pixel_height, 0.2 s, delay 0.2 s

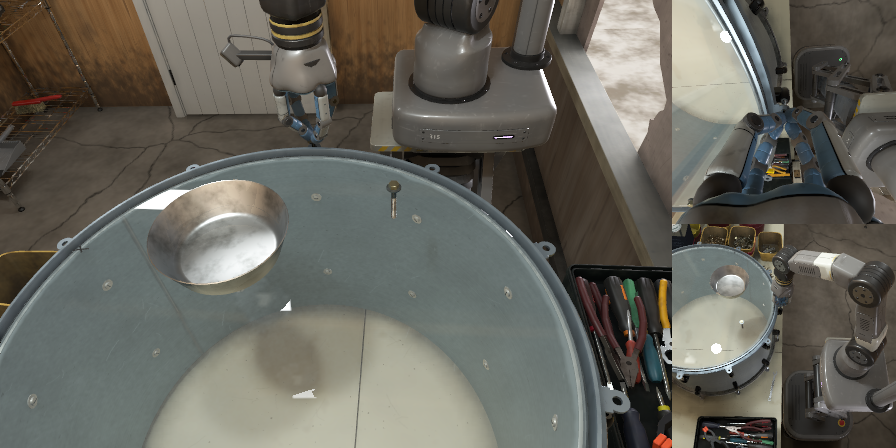R -64 372 530, 0 100 -1, 82 1 57, 2, tips 0 -5 122, 10 0 124, 0 11 124, -10 0 124. Camera 751, -6 72 69, 100 8 0

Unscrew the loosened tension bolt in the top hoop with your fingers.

R310127384500568500507t500493503i498500500m500498499r502500499
